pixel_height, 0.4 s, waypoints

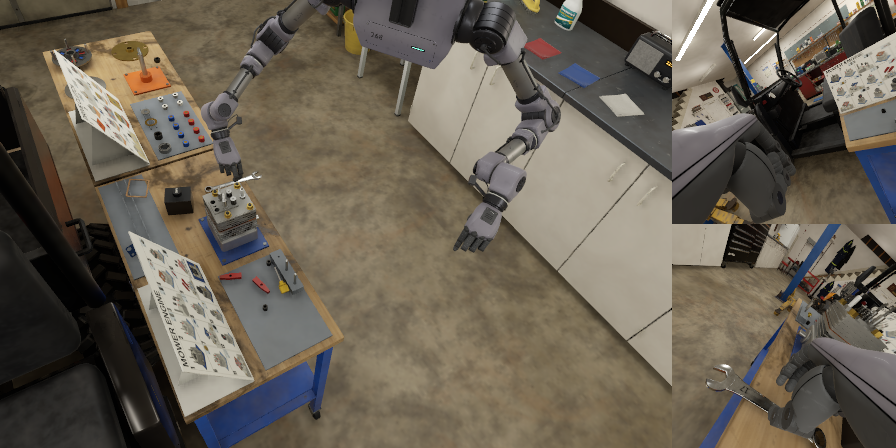R -254 1217 1162, 2 100 -4, 47 -4 -88, 28, tips 15 25 124, 22 68 125, 5 68 125, -11 40 66, -27 38 60. L 420 986 719, -26 94 -24, 47 34 82, 0, tips 21 -44 80, 20 -47 125, 5 -44 74, -11 -40 66, -27 -37 60. Base. Camera 1256, 7 78 62, 100 -9 0

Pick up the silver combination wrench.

R235179005501498500499t500500500i500500500m500500500r500499500l500501500 Lt500499500i500500500m500500500r500500500l500500500 B500500500
